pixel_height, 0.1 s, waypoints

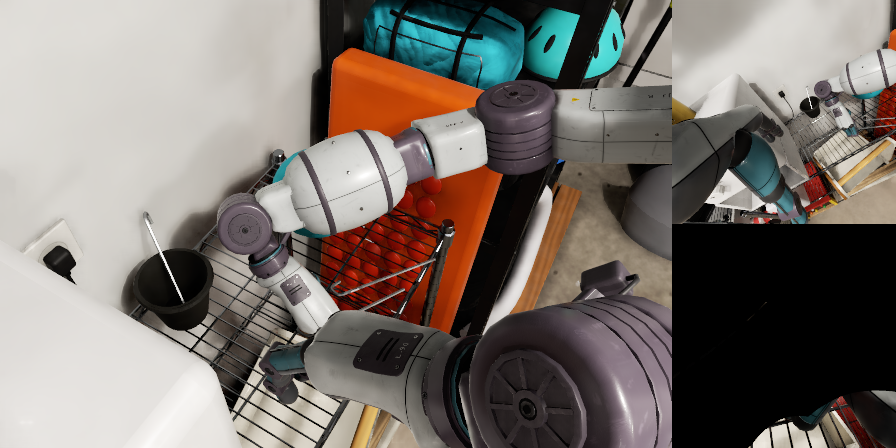R -6 858 502, 26 96 14, 49 0 -87, 0, tips 24 44 134, 28 68 136, 9 55 93. L 29 469 189, 0 100 0, 86 0 -51, 119, tips 21 14 152, 30 -130 154, 6 -130 154. Camera 857, 0 76 65, 100 0 0

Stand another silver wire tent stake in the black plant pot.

R330325000500500500501t500504500i501496500m500500500 L367414388
